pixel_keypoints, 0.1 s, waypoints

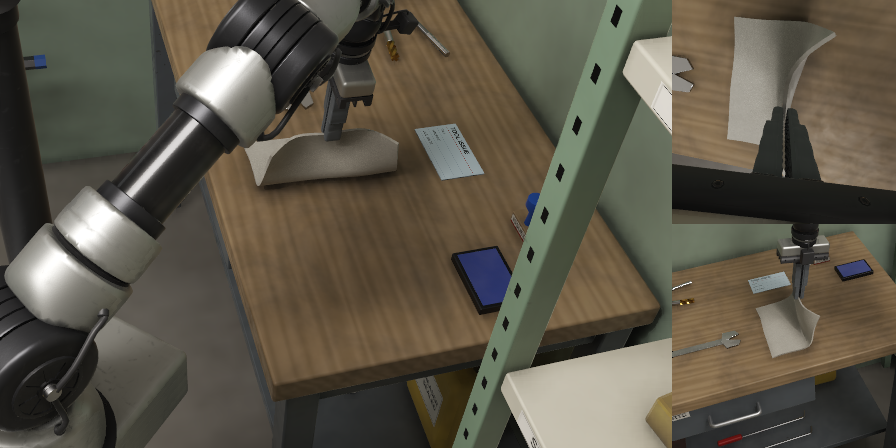R -7 -142 1428, -14 58 80, 26 80 -53, 4. Camera 1868, 9 -69 -72

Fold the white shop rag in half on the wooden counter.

R497263527484333526487348529
